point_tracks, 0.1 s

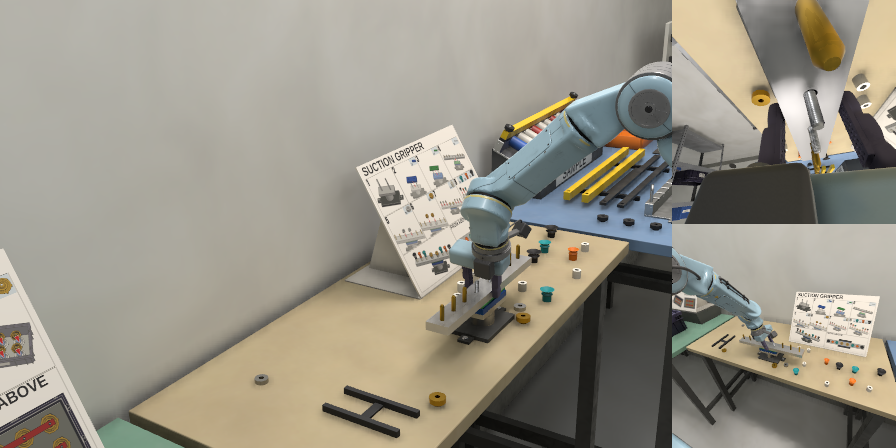R 293 123 1480, 15 81 56, -82 -21 53, 44. Base. Camera 715, -5 -94 -34
0: (489.8, 237.0, 1.413)
1: (508.7, 293.4, 1.463)
2: (476.7, 284.5, 1.497)
base: (0.000, 0.000, 0.000)

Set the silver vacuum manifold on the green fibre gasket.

0: (489.8, 237.6, 1.413)
1: (512.4, 294.9, 1.459)
2: (473.2, 283.9, 1.501)
